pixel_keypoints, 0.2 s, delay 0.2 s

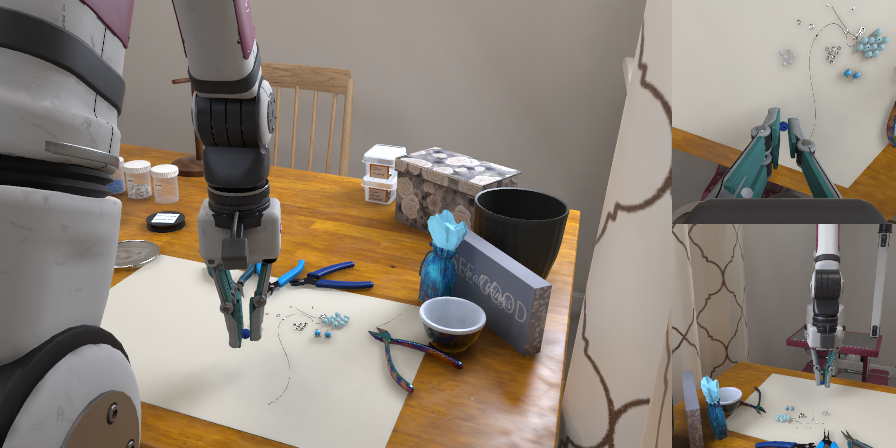R -103 115 705, -2 91 41, 100 -1 6, 9. Camera 447, 2 -92 -40

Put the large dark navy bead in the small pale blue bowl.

R404494495398638495420637495
